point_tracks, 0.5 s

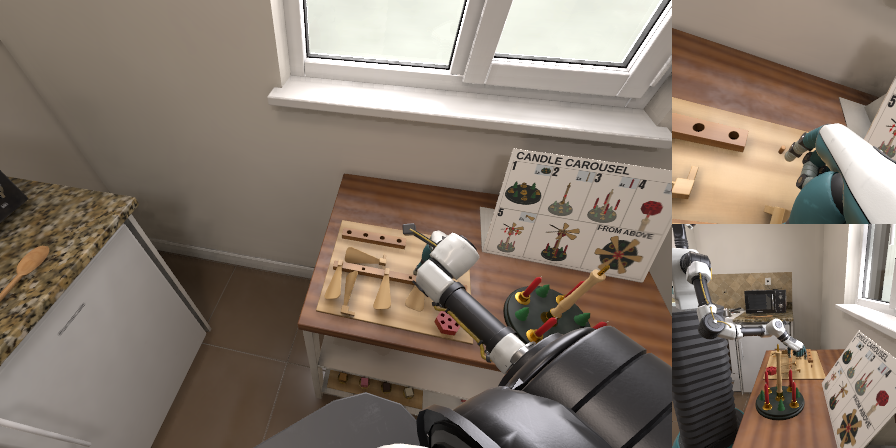R 232 92 866, -22 54 81, 49 -66 58, 52, tips 15 1 124, 15 93 125, 7 44 74, -10 41 66, -21 39 60. Base. Head -28 49. Camera 1560, 0 -66 -75
0: (444.3, 234.2, 0.769)
1: (417.4, 267.3, 0.846)
2: (426.4, 248.0, 0.887)
3: (0.015, 0.001, 0.124)
4: (0.015, 0.093, 0.125)
5: (0.007, 0.044, 0.074)
6: (-0.010, 0.041, 0.066)
7: (-0.021, 0.039, 0.060)
base: (0.000, 0.000, 0.000)
head: (-0.487, 0.850)

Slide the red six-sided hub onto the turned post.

0: (444.6, 234.3, 0.769)
1: (417.7, 267.5, 0.845)
2: (426.7, 248.0, 0.887)
3: (0.015, 0.002, 0.124)
4: (0.014, 0.092, 0.125)
6: (-0.010, 0.041, 0.065)
base: (0.028, 0.034, -0.103)
